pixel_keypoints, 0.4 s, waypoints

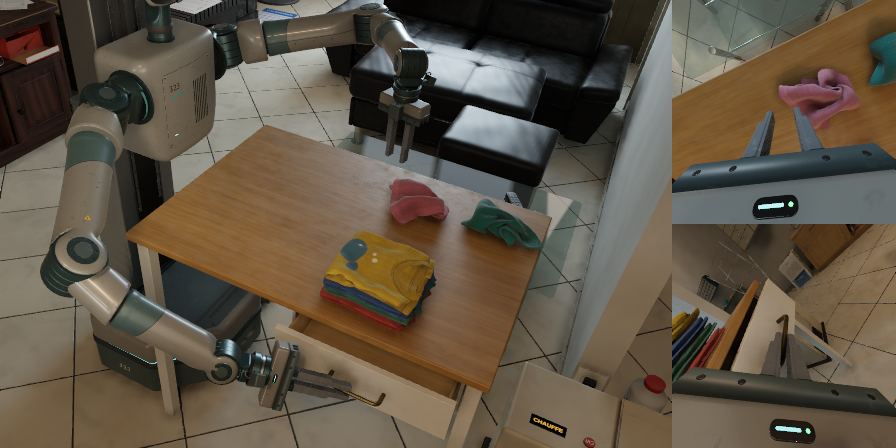R 16 347 1261, 94 28 21, -31 95 10, 10. L 163 -187 1627, -7 78 62, 75 45 -49, 36. Base. Camera 1728, 7 -78 -62

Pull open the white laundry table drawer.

R440752472498766473494779472 L565335500 B500500500
